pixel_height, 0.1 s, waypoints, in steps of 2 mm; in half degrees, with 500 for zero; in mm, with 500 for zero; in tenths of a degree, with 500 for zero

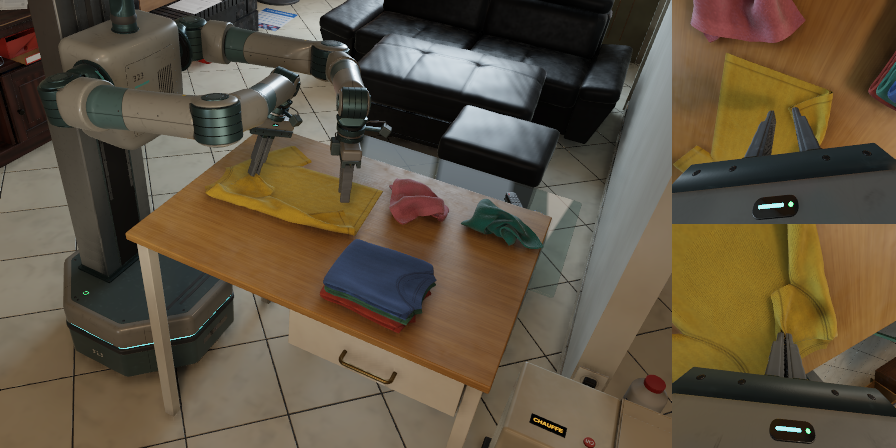R -156 934 1401, -28 94 -19, -78 -34 -52, 2. L 89 907 1284, 0 100 0, 9 0 -100, 32. Base. Camera 1728, 5 62 78, 100 -7 0

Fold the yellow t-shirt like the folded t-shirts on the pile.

R253170397501499500498 L338199405500492500505 B500500500
